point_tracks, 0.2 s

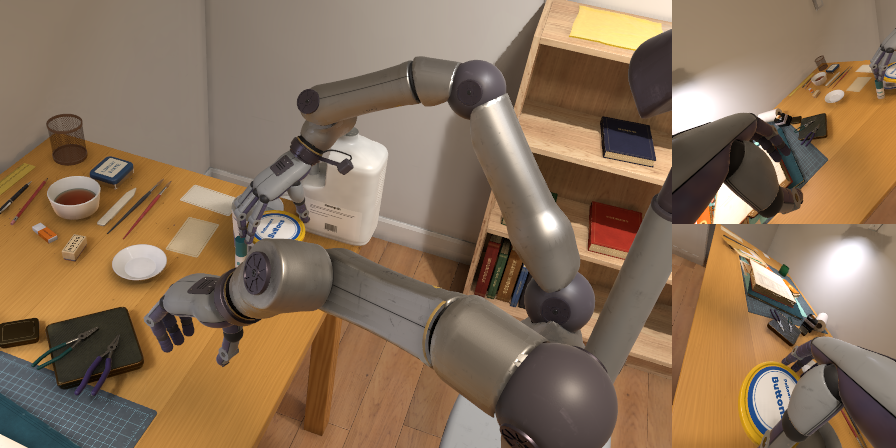R -119 4 1412, -10 78 62, -86 25 -45, 106, tips 16 -15 135, 28 113 137, 5 114 138, -17 107 134. L -173 155 941, -14 74 65, 83 44 -33, 49, tips 17 -19 137, 25 -84 139, 5 -84 138, -15 -85 134. Camera 1054, 8 -77 -63
0: (277.1, 175.0, 1.337)
1: (302.4, 217.3, 1.440)
2: (244.8, 233.4, 1.383)
3: (0.016, -0.015, 0.135)
4: (0.028, 0.113, 0.137)
5: (0.005, 0.114, 0.138)
6: (-0.017, 0.107, 0.134)
10: (204.4, 278.2, 0.863)
11: (222.8, 355.4, 0.930)
12: (181.9, 329.1, 0.952)
13: (0.017, -0.019, 0.137)
14: (0.025, -0.084, 0.139)
15: (0.005, -0.084, 0.138)
16: (-0.015, -0.085, 0.134)

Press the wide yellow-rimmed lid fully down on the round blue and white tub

0: (268.2, 160.2, 1.374)
1: (291.8, 202.8, 1.475)
2: (238.8, 217.0, 1.422)
3: (0.016, -0.009, 0.137)
4: (0.028, 0.109, 0.139)
5: (0.005, 0.112, 0.138)
10: (204.3, 278.1, 0.863)
11: (222.8, 355.4, 0.930)
12: (181.8, 329.1, 0.952)
15: (0.005, -0.085, 0.138)
